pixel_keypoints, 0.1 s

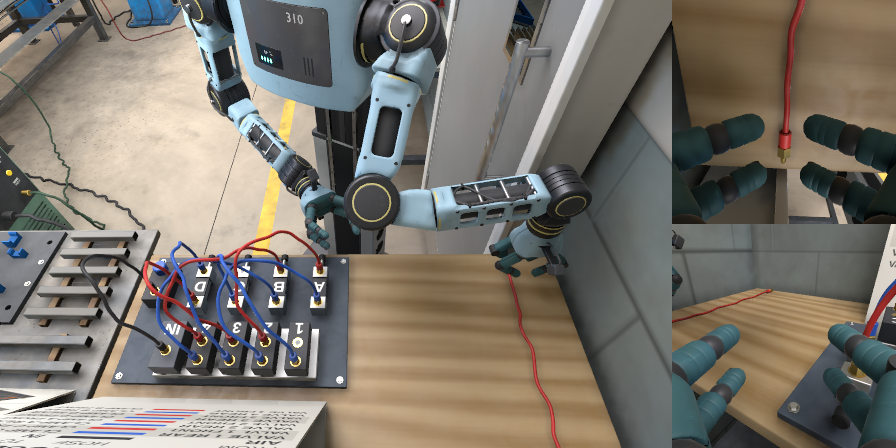R 9 17 841, 50 66 -56, -87 41 -29, 60, tips 19 -38 131, 19 38 131, -19 38 131, -19 -38 131. L 376 94 788, 5 66 75, -100 5 3, 22, tips 19 19 109, 19 -19 109, -19 -19 109, -19 19 109. Base. Camera 1591, -6 -64 -77

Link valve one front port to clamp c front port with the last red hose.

R476459494518499497489521497t500499500i500500500m500500500r500499499 L693519535666572534683571533t500500500i500499500m500500500r500500500 B500500500
